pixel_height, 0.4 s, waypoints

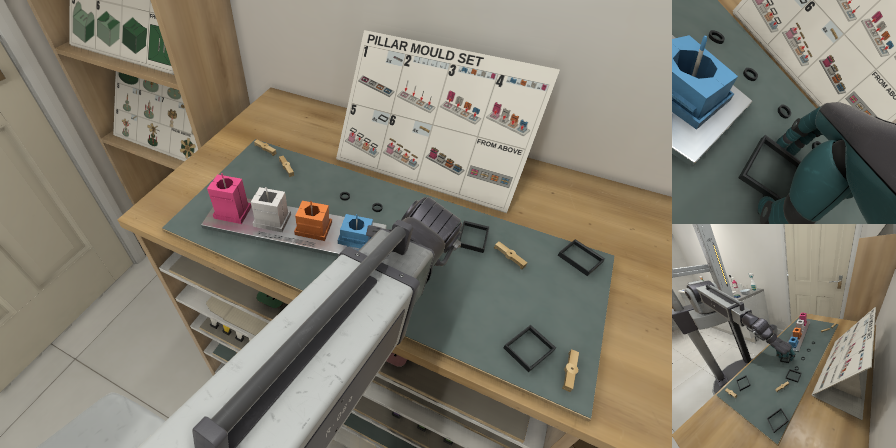R 140 683 547, 0 100 1, 26 -1 97, 55, tips 13 11 122, 24 80 123, 7 81 123, -8 29 67, -17 31 58. Base. Camera 710, -2 74 67, 100 3 0

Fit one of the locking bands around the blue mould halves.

R416250027500500500511t502496499i500507500m499506500r499502507l499501511 B500500500
